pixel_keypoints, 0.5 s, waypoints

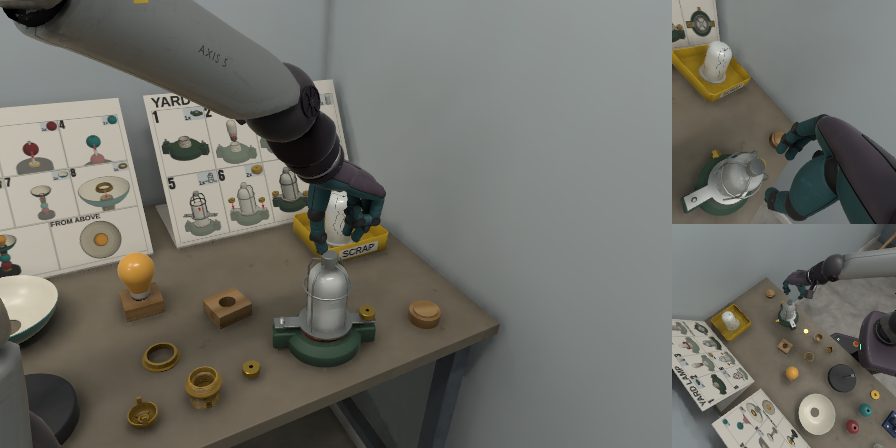R 2 17 675, -6 86 50, 71 -32 63, 42, tips 15 18 124, 24 75 125, 7 75 125, -10 40 66, -21 39 59. Camera 558, 6 -86 -50

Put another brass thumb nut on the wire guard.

R471400469443528493493525452t500500500i500500500m500500500r500500500l500500500
